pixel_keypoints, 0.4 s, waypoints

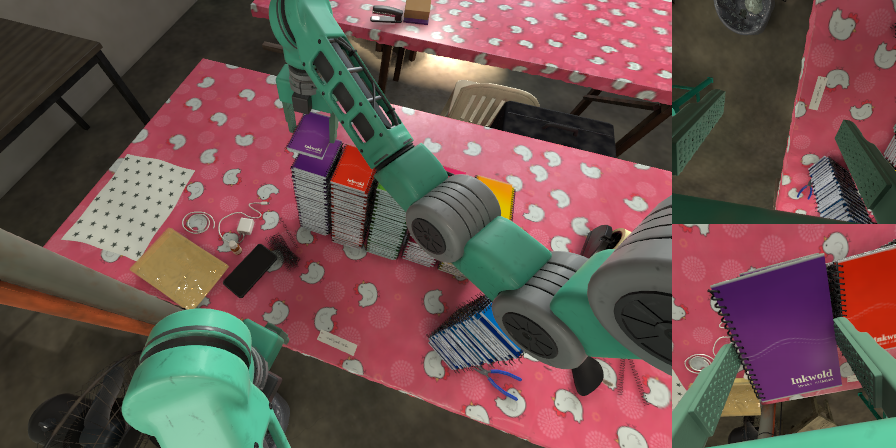R -52 -207 680, 0 45 89, 95 29 -14, 86. L -112 227 457, 0 45 89, 44 -80 41, 104. Base. Camera 1601, 0 -45 -89

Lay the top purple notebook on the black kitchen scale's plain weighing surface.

R472293500456353499497369501 L403721501 B472481476
